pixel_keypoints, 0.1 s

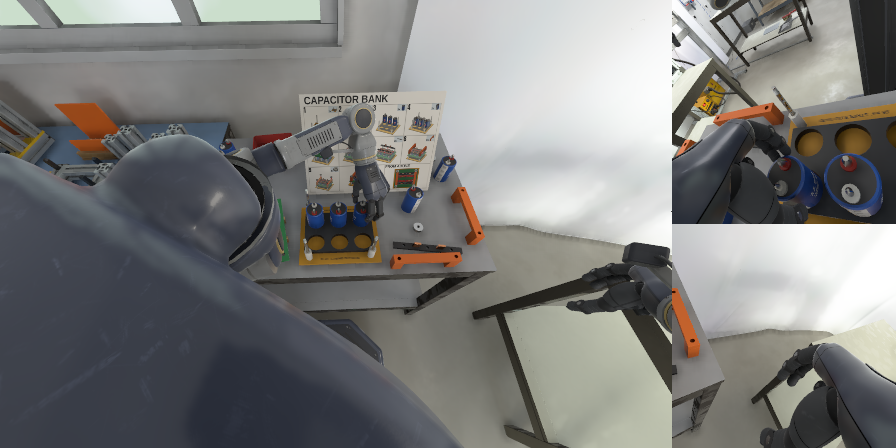R 448 123 401, -7 41 91, 80 -52 30, 57, tips 15 11 125, 24 83 125, 6 83 125, -10 40 66, -22 40 59. L 78 -45 651, -9 55 83, -52 -74 43, 57, tips 15 -10 124, 24 -82 125, 6 -83 125, -10 -41 64, -22 -40 56. Base. Head 43 60. Camera 624, 0 -50 -86

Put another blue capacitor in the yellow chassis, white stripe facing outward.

R846582500736622498758581502t500500500i501500500m500500500r500501499l501500499 L536426475519459476533484481t500500500i500500500m500500500r500500501l501500502 B500500500 E499500
